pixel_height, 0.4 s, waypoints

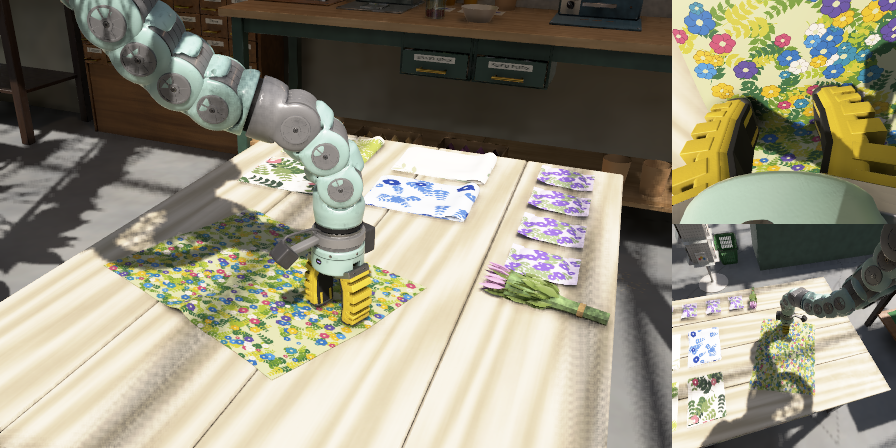R 10 499 772, 0 100 1, -70 0 71, 41. Camera 513, 1 44 90, 100 -2 0

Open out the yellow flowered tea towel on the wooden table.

R337270068500500500498
